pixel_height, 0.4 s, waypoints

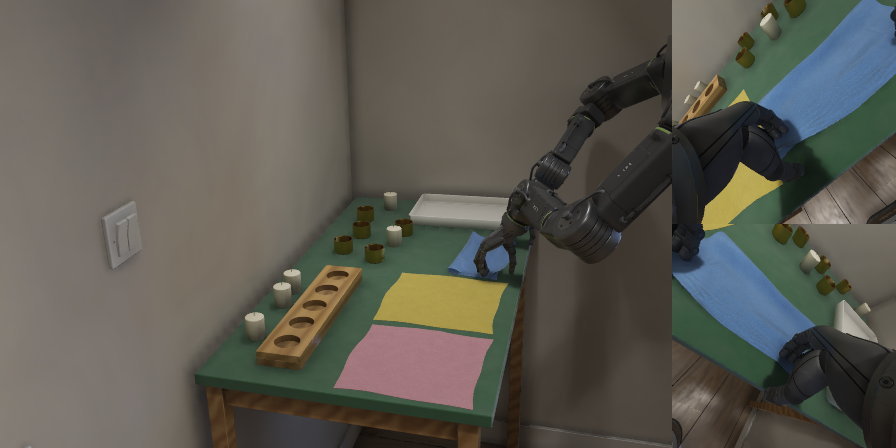R 437 732 1789, 13 99 -5, -91 14 38, 46, tips 12 10 105, 18 69 105, 3 69 105, -11 69 102, -23 71 91. L 349 732 1621, 13 99 -5, 92 -14 -38, 46, tips 12 -10 104, 17 -68 105, 3 -69 105, -11 -69 102, -23 -71 92. Base. Camera 749, -2 35 94, 100 5 0

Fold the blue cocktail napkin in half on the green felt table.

R518240016500500499500t500500500i499500500m500500501r500500500l500500500 L501269017500500500499t500500500i500500500m500500500r500499500l500500500 B500500500
